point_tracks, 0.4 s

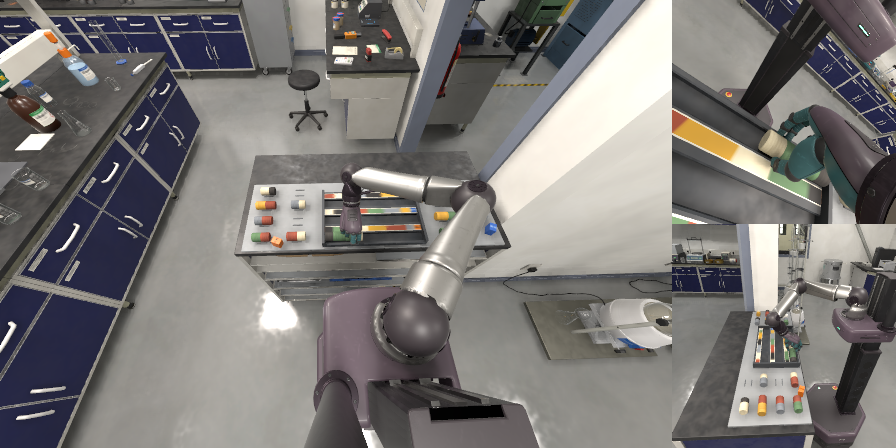R 69 43 849, 0 51 86, 2 86 -51, 32, tips 15 23 124, 24 70 125, 6 70 126, -10 43 56, -22 42 51. Base. Camera 798, 0 -51 -86
0: (355.7, 217.5, 0.746)
1: (352.9, 228.4, 0.863)
2: (353.7, 240.5, 0.836)
3: (0.015, 0.023, 0.124)
4: (0.024, 0.070, 0.125)
5: (0.006, 0.070, 0.126)
6: (-0.010, 0.043, 0.056)
7: (-0.022, 0.042, 0.051)
base: (0.000, 0.000, 0.000)

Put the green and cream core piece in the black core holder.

0: (359.1, 211.1, 0.720)
1: (356.0, 221.1, 0.842)
2: (356.4, 238.0, 0.805)
3: (0.015, 0.013, 0.124)
4: (0.024, 0.079, 0.125)
5: (0.006, 0.079, 0.126)
6: (-0.010, 0.039, 0.061)
7: (-0.022, 0.041, 0.054)
